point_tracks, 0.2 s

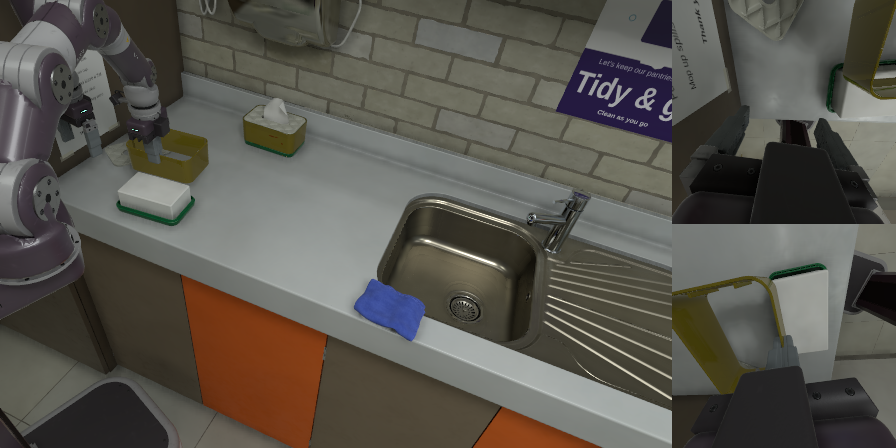R -451 -168 1164, -10 71 69, -28 65 -71, 2. L -634 -201 1163, -11 74 67, 85 42 -32, 94. Base. Camera 833, 11 -74 -67
0: (145.4, 113.7, 1.081)
1: (156.9, 153.5, 1.172)
2: (151.9, 158.3, 1.156)
10: (67.2, 98.3, 1.082)
11: (96.2, 150.7, 1.144)
12: (65.3, 134.2, 1.181)
base: (0.000, 0.000, 0.000)

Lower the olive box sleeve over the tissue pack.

0: (135.7, 120.6, 1.050)
1: (148.7, 160.3, 1.142)
2: (144.0, 165.2, 1.128)
10: (66.6, 98.3, 1.082)
11: (95.8, 150.6, 1.144)
12: (64.8, 134.2, 1.181)
